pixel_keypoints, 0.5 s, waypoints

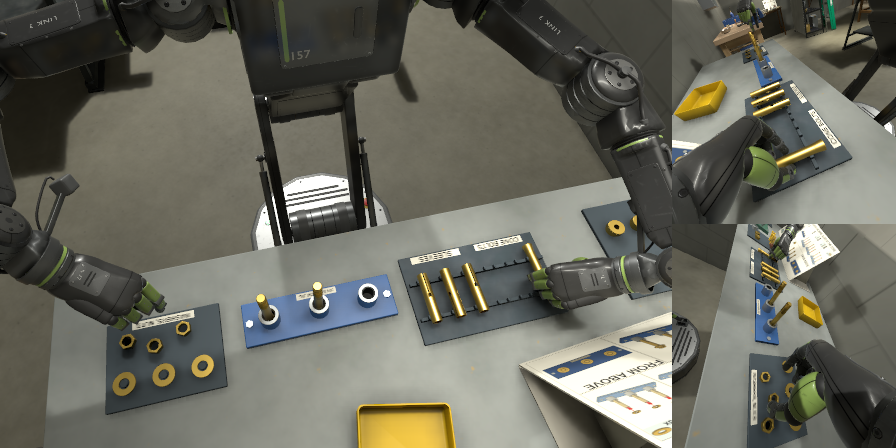R -310 122 683, -1 47 88, 96 26 -13, 34, tips 15 13 124, 15 80 126, 6 43 74, -10 40 66, -21 39 60. L 386 96 809, -9 14 99, 97 -19 11, 7, tips 15 -32 125, 15 -64 125, 6 -43 74, -10 -40 66, -22 -39 59. Base. Camera 786, 1 -47 -88

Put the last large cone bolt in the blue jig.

R269572500290607500318619500t500500500i500501499m500500500r500500500l500500500 L745572500709574499699576500t500493498i500506499m500500500r500500500l500500500
